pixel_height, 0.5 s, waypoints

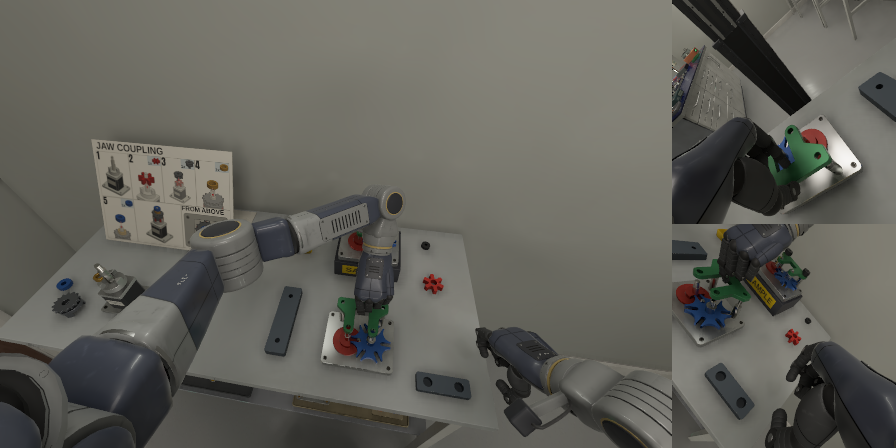R 270 542 169, 0 100 0, -18 0 98, 21, tips 16 21 107, 17 72 108, 6 44 74, -10 40 66, -21 39 60. L 59 586 320, 0 100 0, 16 0 99, 9, tips 15 -29 124, 15 -61 126, 7 -45 63, -11 -43 56, -22 -42 51. Base. Camera 685, 0 72 70, 100 0 0

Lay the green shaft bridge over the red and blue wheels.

R489369143500500500501t500500501i500500500m500500500r500500500l500500500 L362305092498501499491t502482494i503517494r500500500l500500500
